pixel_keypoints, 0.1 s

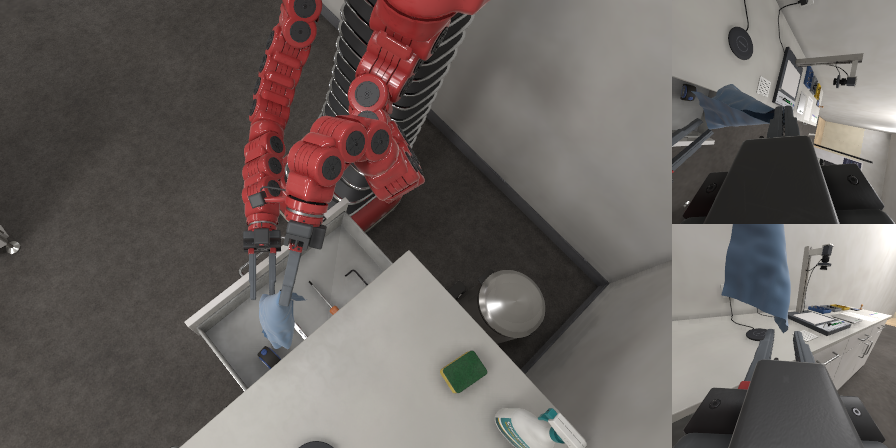R -156 148 1044, 6 94 -35, -99 2 -10, 28. L -85 124 832, -23 95 19, -4 19 -98, 2. Camera 1395, 9 -35 -93

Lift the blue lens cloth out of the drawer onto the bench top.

R426523500 L464507500448610503450605497
